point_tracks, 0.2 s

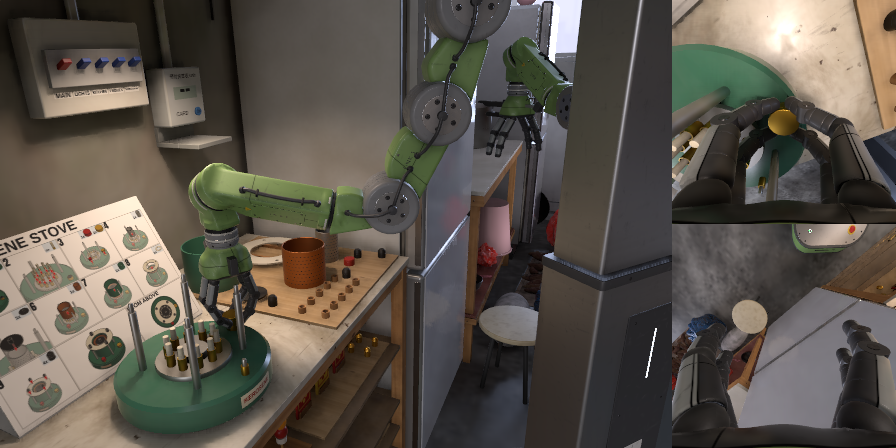R 509 -215 1388, 4 94 33, -91 17 -37, 126, tips 18 -74 147, 18 74 147, -18 74 147, -18 -74 147. L -201 177 938, 4 94 33, 84 -21 50, 4, tips 20 8 145, 18 -12 145, -18 -14 146, -18 13 145. Base. Camera 542, -4 -94 -33
0: (516.5, 104.7, 1.349)
1: (532.6, 144.9, 1.416)
2: (493.0, 150.6, 1.361)
3: (0.018, -0.074, 0.147)
4: (0.018, 0.074, 0.147)
5: (-0.018, 0.074, 0.147)
6: (-0.018, -0.074, 0.147)
10: (223.7, 257.1, 0.899)
11: (236.8, 312.5, 0.944)
12: (225.0, 316.3, 0.932)
13: (0.020, 0.008, 0.145)
14: (0.018, -0.012, 0.145)
15: (-0.018, -0.014, 0.146)
16: (-0.018, 0.013, 0.145)
base: (0.000, 0.000, 0.000)

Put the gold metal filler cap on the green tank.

10: (223.7, 257.4, 0.900)
11: (235.9, 313.0, 0.945)
12: (226.1, 316.2, 0.935)
13: (0.019, -0.004, 0.139)
14: (0.018, 0.008, 0.135)
15: (-0.018, 0.007, 0.136)
16: (-0.018, -0.008, 0.136)
